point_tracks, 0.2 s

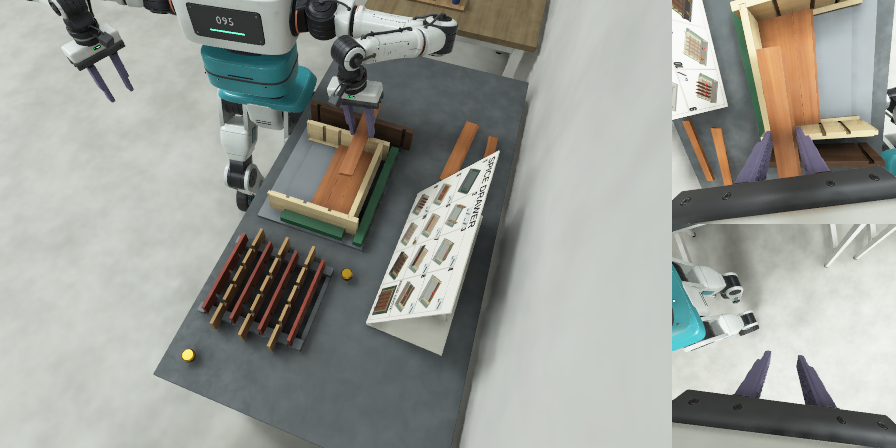R -597 -366 1166, 0 51 86, -68 63 -37, 47. L 73 -256 1163, 18 48 86, -92 -22 31, 41. Base. Camera 1021, 0 -51 -86
0: (97.2, 53.0, 1.063)
1: (128.9, 83.9, 1.179)
2: (107.5, 96.5, 1.154)
10: (355.5, 98.0, 1.059)
11: (351.0, 128.1, 1.172)
12: (372.1, 131.6, 1.153)
base: (0.000, 0.000, 0.000)

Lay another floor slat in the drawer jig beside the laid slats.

0: (97.3, 52.9, 1.063)
1: (128.9, 83.7, 1.179)
2: (107.6, 96.3, 1.154)
10: (350.3, 99.1, 1.057)
11: (348.4, 129.5, 1.169)
12: (365.9, 132.4, 1.152)
